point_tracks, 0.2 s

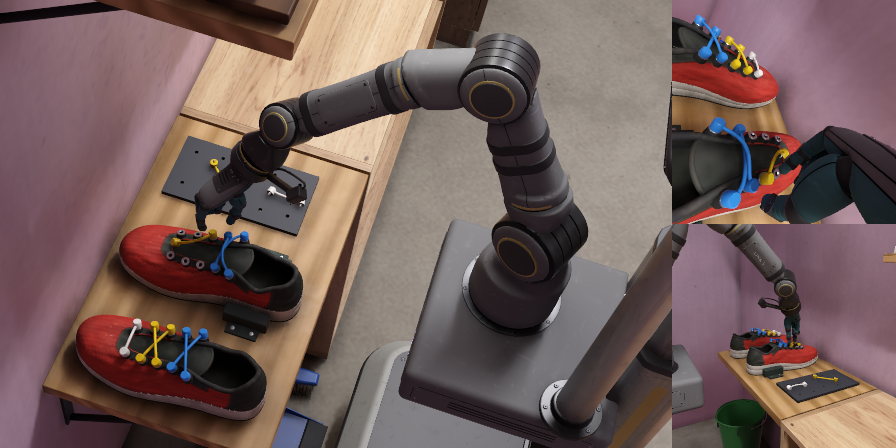R -170 -4 1662, -5 53 85, -95 24 -20, 14, tips 12 26 104, 11 67 107, 5 37 62. Base. Camera 1515, 11 -54 -84
0: (216.7, 175.2, 1.560)
1: (231.3, 217.9, 1.665)
2: (209.2, 223.3, 1.659)
3: (0.012, 0.026, 0.104)
4: (0.011, 0.067, 0.107)
5: (0.005, 0.037, 0.062)
base: (0.000, 0.000, 0.000)

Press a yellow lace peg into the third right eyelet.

0: (215.9, 175.1, 1.560)
1: (228.5, 218.3, 1.664)
2: (210.6, 222.7, 1.659)
3: (0.012, 0.025, 0.104)
4: (0.013, 0.054, 0.105)
base: (0.000, 0.000, -0.001)
